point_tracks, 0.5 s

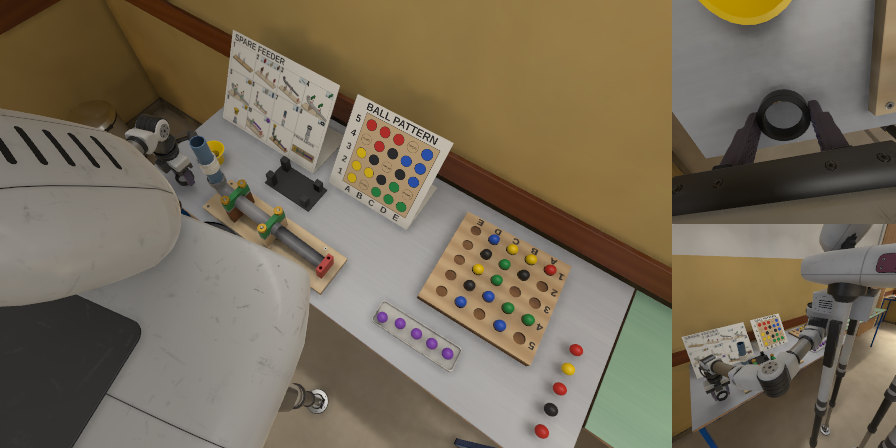R -486 -151 1167, 0 46 89, 80 53 -28, 55. Base. Camera 1770, -1 -46 -89
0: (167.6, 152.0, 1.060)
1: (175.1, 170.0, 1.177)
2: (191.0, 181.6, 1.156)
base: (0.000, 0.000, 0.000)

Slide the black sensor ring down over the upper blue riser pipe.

0: (146.8, 119.8, 0.938)
1: (158.6, 144.4, 1.053)
2: (173.7, 155.1, 1.035)
